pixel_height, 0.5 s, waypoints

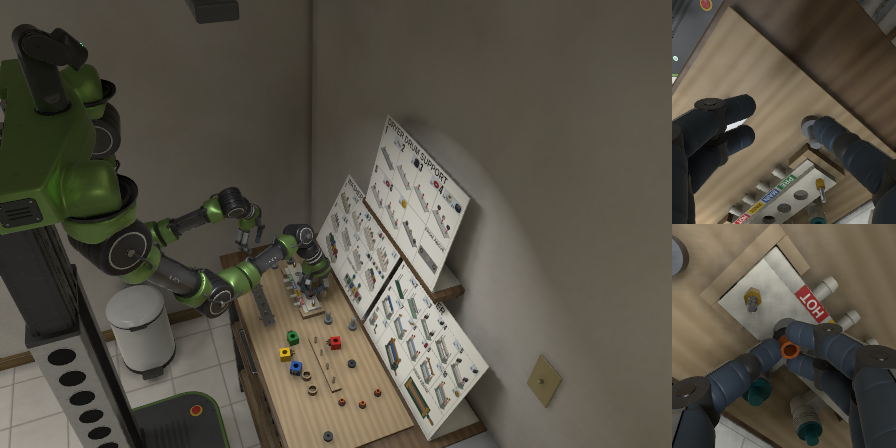R -35 1284 1175, -12 99 2, -97 -13 22, 2, tips 0 -10 145, 12 10 147, -12 9 146. L -244 1229 1334, 1 100 0, 54 0 84, 39, tips 0 29 146, 12 -27 146, -12 -27 146. Base. Camera 1353, 2 65 76, 100 -4 0

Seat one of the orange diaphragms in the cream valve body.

R311291063500500500498t500503499i500496498m500499500 L251243124500500500501t500500500i500500500m500500500 B500500500
